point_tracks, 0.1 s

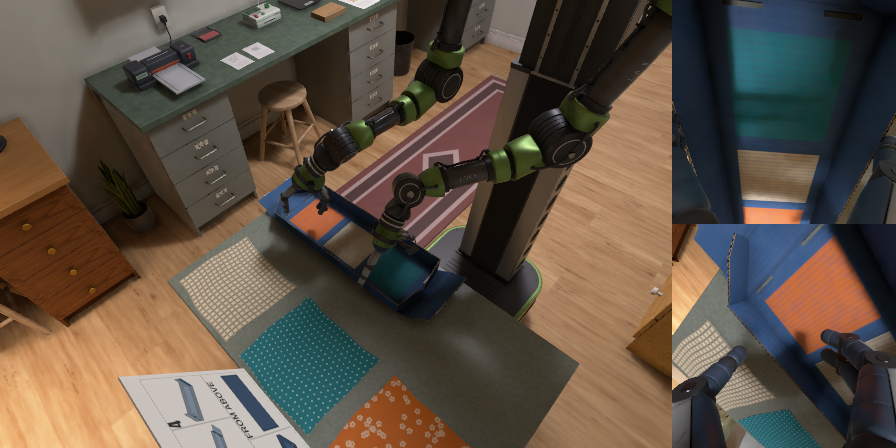R -93 -45 1168, -17 68 72, 96 -4 27, 81, tips 0 -50 146, 12 48 146, -12 48 146. L 136 102 1100, 6 64 77, -69 58 -43, 126, tips 0 103 127, 12 -104 128, -12 -104 128. Base. Camera 950, -7 -64 -77
0: (307.9, 175.9, 1.082)
1: (285.4, 207.8, 1.154)
2: (319.7, 206.8, 1.181)
3: (0.000, -0.050, 0.146)
4: (0.012, 0.048, 0.146)
5: (-0.012, 0.048, 0.146)
10: (386.4, 233.3, 1.007)
11: (367.2, 277.6, 1.068)
12: (401.2, 244.1, 1.131)
13: (0.000, 0.103, 0.127)
14: (0.012, -0.104, 0.128)
15: (-0.012, -0.104, 0.128)
base: (0.000, 0.000, 0.000)

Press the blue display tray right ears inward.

0: (304.4, 173.4, 1.086)
1: (287.3, 201.9, 1.173)
2: (314.1, 204.7, 1.181)
3: (0.000, -0.038, 0.146)
4: (0.012, 0.035, 0.146)
5: (-0.012, 0.036, 0.146)
10: (387.2, 234.0, 1.013)
11: (367.9, 278.4, 1.072)
12: (401.5, 245.2, 1.136)
13: (0.000, 0.098, 0.131)
14: (0.012, -0.100, 0.131)
15: (-0.012, -0.099, 0.131)
